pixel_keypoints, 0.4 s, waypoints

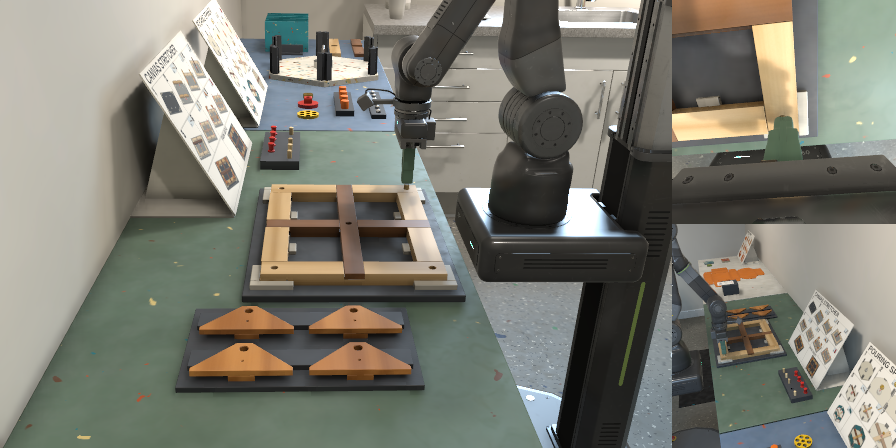R 136 -91 1372, -2 91 42, -3 -42 91, 0. Base. Camera 1396, 2 -91 -42

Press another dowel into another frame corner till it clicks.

R529293573527386562525374579 B500500500
